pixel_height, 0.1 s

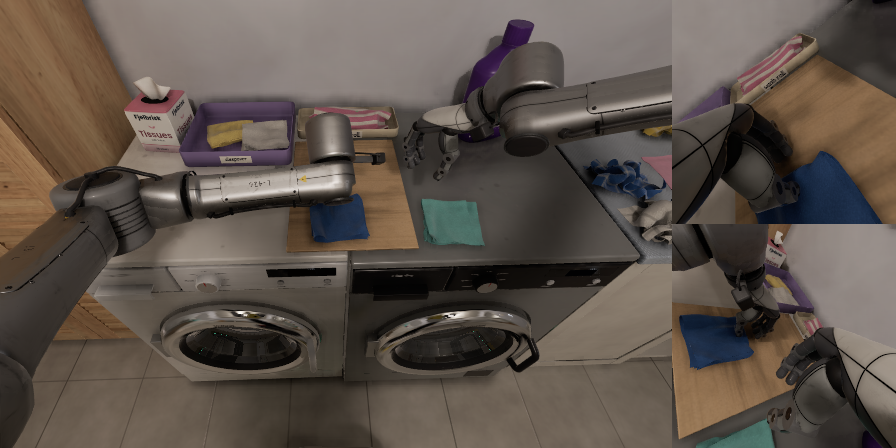R 177 412 505, 0 100 0, -68 0 73, 40, tips 14 23 134, 25 79 135, 7 79 135, -11 79 132. L 1 520 556, 0 100 -2, 5 -2 -100, 33, tips 15 -26 134, 25 -76 135, 7 -76 136, -11 -76 132. Base. Head 0 49. Camera 548, 0 76 66, 100 0 0

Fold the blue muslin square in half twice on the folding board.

R425166137500500500501t500500500i500500500r500500500 L336189027500500500501t500501500i500501500m500500500r500500500 B500500500
